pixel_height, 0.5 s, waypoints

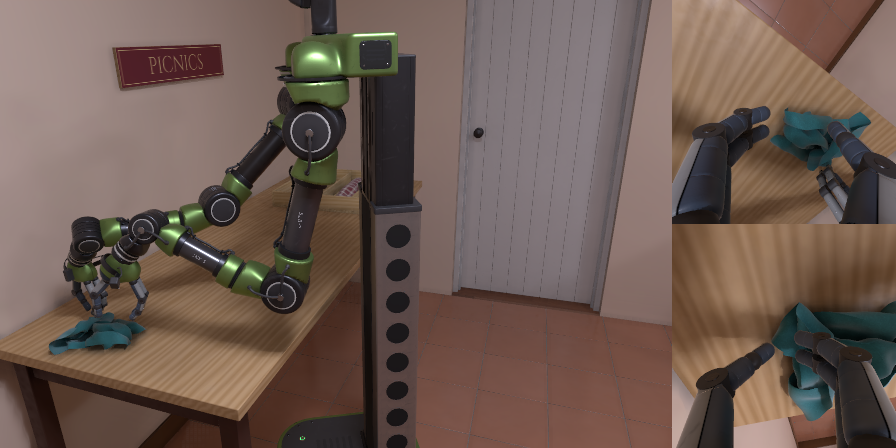R -703 675 1246, 6 100 1, 89 -5 -46, 22, tips 0 -19 145, 12 20 146, -12 20 146. L -538 604 1084, -11 99 -2, -99 -11 -12, 64, tips 0 58 146, 12 -23 147, -12 -23 147. Base. Camera 726, -1 34 94, 100 3 0

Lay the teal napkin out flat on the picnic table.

R093315023500494495496t500502500i500497500m500497500 L123311123500500500499t500500500i500500500m500499500 B500500500
